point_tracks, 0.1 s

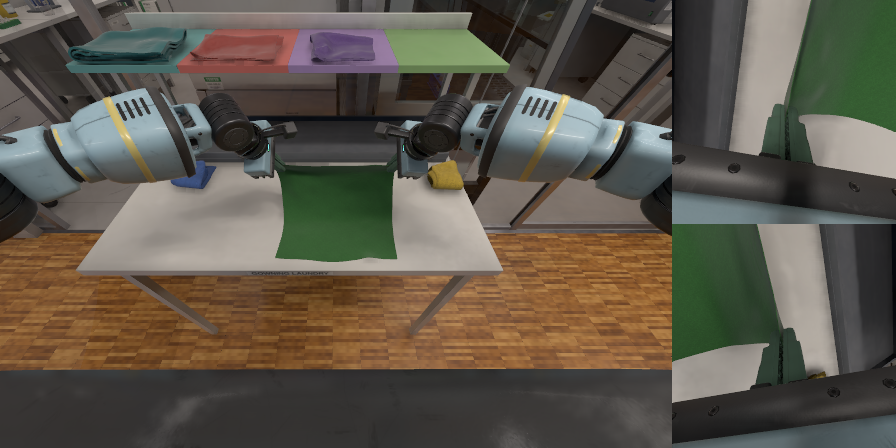R 143 -146 611, -21 11 97, 0 -99 11, 2. L -143 -147 612, 21 12 97, -1 99 -12, 2. Base. Head 0 52. Camera 1346, 0 -62 -78
0: (416.4, 145.3, 0.494)
1: (391.2, 169.6, 0.610)
2: (391.0, 161.3, 0.612)
10: (253.6, 144.7, 0.496)
11: (278.8, 169.3, 0.611)
12: (279.1, 161.1, 0.614)
base: (0.000, 0.000, 0.000)
head: (-0.001, 0.899)

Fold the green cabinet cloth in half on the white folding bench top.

0: (418.3, 150.7, 0.486)
1: (392.4, 173.5, 0.601)
2: (392.2, 165.8, 0.603)
10: (252.9, 150.6, 0.487)
11: (278.5, 173.3, 0.603)
12: (278.7, 165.5, 0.605)
head: (-0.001, 0.898)
